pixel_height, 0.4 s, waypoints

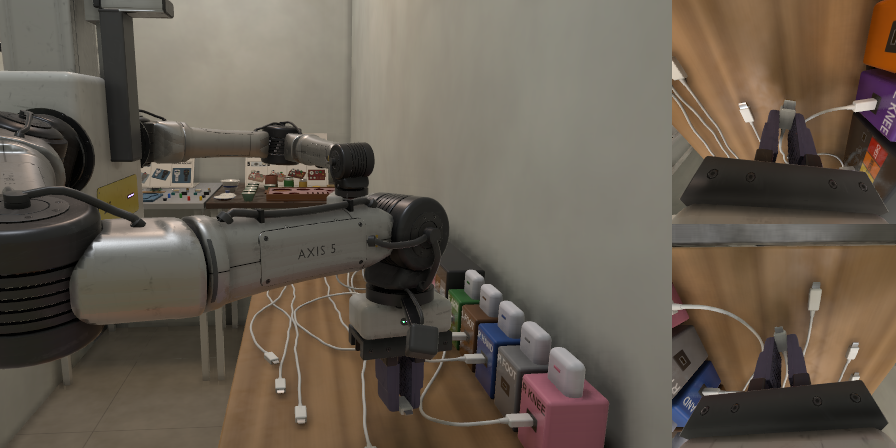R 68 288 511, 1 100 -5, -97 0 -25, 12. L 35 269 1091, 1 100 5, 96 0 -27, 15. Base. Camera 333, 0 21 98, 100 -1 0

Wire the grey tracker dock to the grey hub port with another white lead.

R399369068500465500488 L357236090500531500486 B500500500
